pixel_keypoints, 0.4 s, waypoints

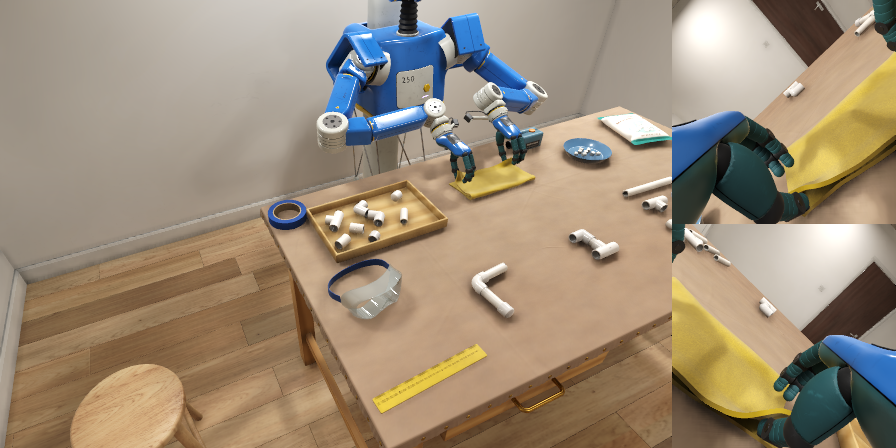R 393 -147 1391, 18 92 36, 40 26 -88, 33, tips 15 21 124, 21 70 125, 4 69 125. L 565 -210 1458, 18 92 35, -40 -26 88, 31, tips 15 -23 124, 21 -70 125, 4 -69 125. Base. Camera 1571, -4 -78 -63

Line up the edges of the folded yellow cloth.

R616343478613400480624403488t500503500i500500500m500500500 L664326485660380486666384490t500499500i500501500m500499500 B500500500
